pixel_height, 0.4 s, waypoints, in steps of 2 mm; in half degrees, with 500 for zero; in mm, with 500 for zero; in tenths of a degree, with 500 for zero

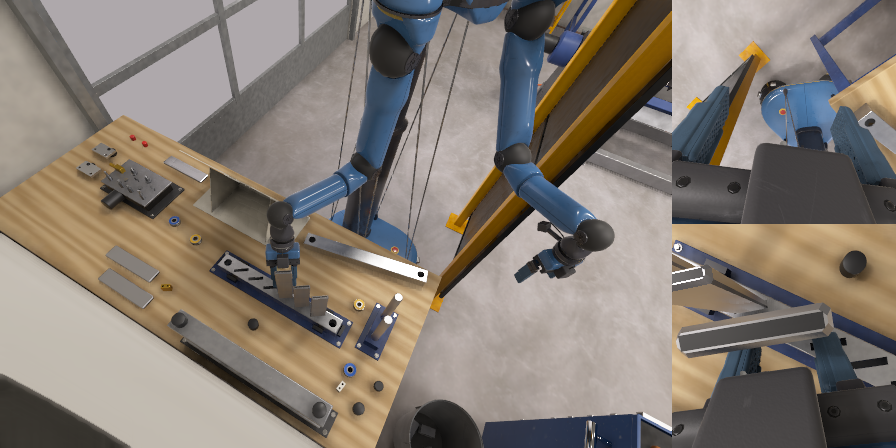R -73 936 387, 5 87 -49, -99 0 -10, 47. L 652 817 384, 0 100 0, -98 0 -18, 94. Base. Camera 1884, 7 84 54, 100 -9 0

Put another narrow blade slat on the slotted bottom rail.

R284281471500500500487 L535274533 B500500500
